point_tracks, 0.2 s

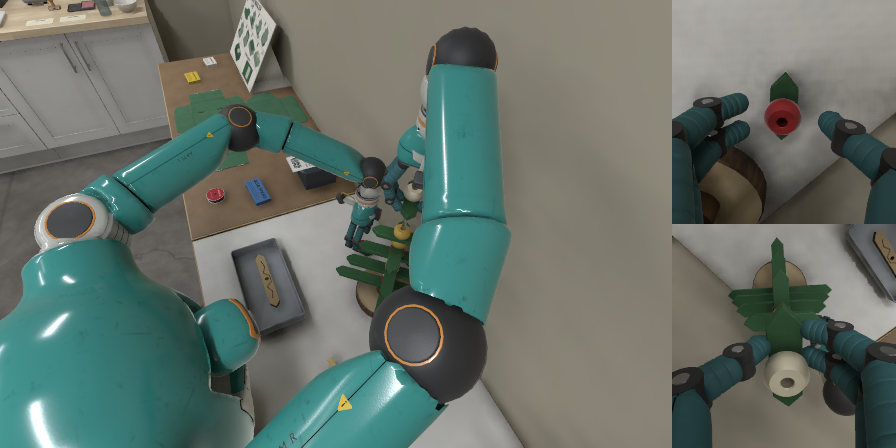R 126 -36 562, -6 61 79, -95 -28 15, 20, tips 0 -18 144, 12 19 146, -12 19 145. L 70 37 942, -4 65 76, 54 -62 57, 52, tips 0 35 146, 12 -34 147, -12 -34 147. Base. Camera 1646, 2 -63 -78
0: (431.1, 144.2, 0.467)
1: (422.9, 204.6, 0.559)
2: (399.1, 198.1, 0.565)
3: (0.000, -0.018, 0.144)
4: (0.012, 0.019, 0.146)
5: (-0.012, 0.019, 0.145)
10: (364.6, 206.6, 0.852)
11: (366.3, 228.2, 0.963)
12: (353.5, 244.7, 0.922)
13: (0.000, 0.035, 0.146)
14: (0.012, -0.034, 0.147)
15: (-0.012, -0.034, 0.147)
base: (0.000, 0.000, 0.000)

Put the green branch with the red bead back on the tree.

0: (430.5, 142.4, 0.483)
1: (418.6, 200.1, 0.576)
2: (404.0, 196.2, 0.580)
3: (0.000, -0.001, 0.137)
4: (0.012, 0.006, 0.141)
5: (-0.012, 0.006, 0.141)
10: (364.6, 207.0, 0.853)
11: (366.3, 228.4, 0.964)
12: (353.4, 245.1, 0.923)
